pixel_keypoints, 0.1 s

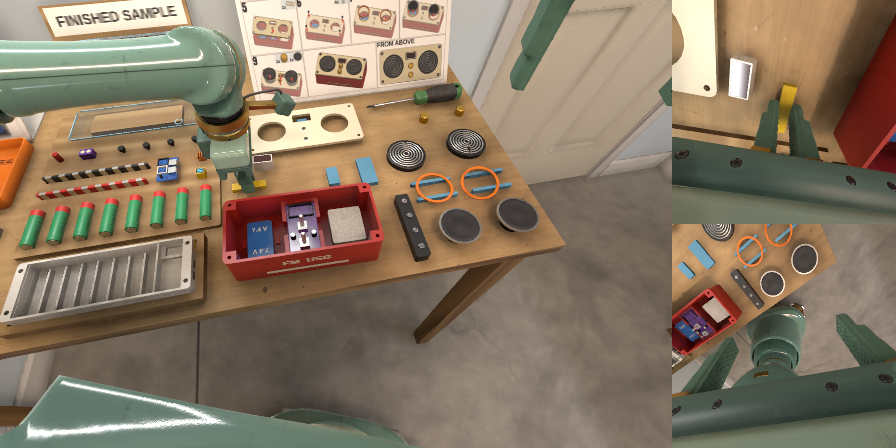R 214 -118 259, 0 53 85, 99 15 -9, 110. L -151 -73 548, 0 53 85, 17 84 -52, 13. Base. Camera 447, 0 -53 -85

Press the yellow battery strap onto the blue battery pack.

R895072500 L390347487411437496410424484
